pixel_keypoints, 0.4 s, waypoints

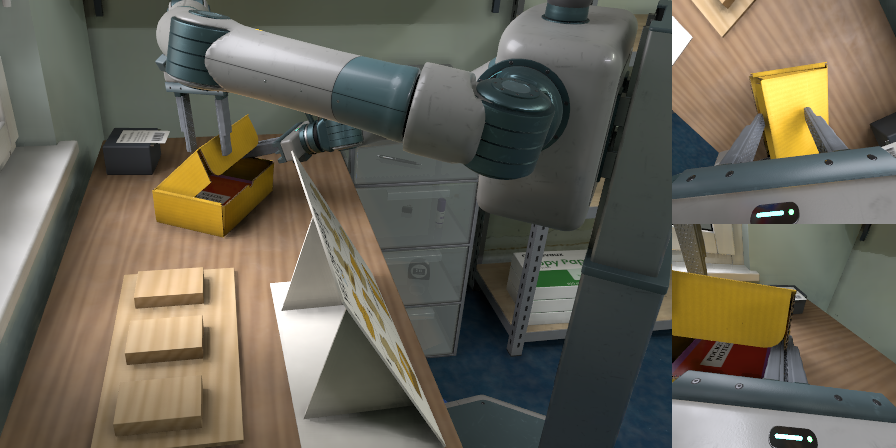R -210 -164 1518, -88 12 46, 36 -46 81, 2. L -261 -158 1369, 5 88 47, -93 -13 33, 71. Base. Camera 1492, 3 -87 -50

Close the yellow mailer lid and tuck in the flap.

R452379500406396503410392500 L372292492361375492397381494 B500500500
